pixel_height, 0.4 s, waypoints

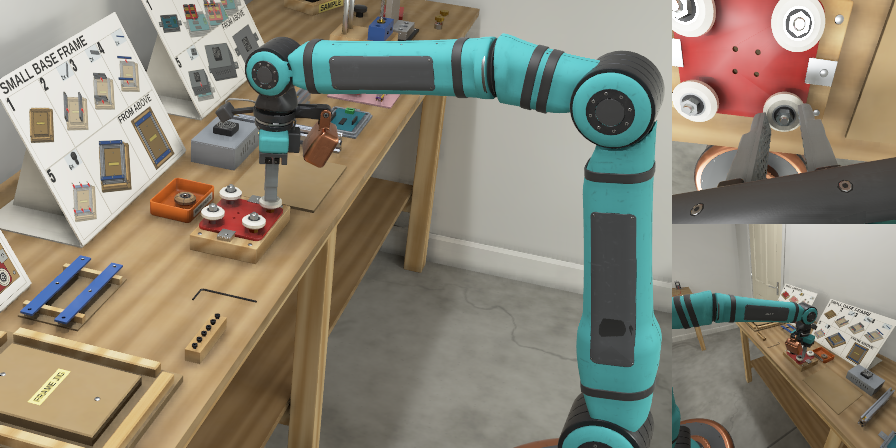R -51 865 1732, 0 100 0, -6 0 100, 26. Camera 944, 3 47 88, 100 -7 0

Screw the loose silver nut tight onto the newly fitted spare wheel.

R272148155500500500540
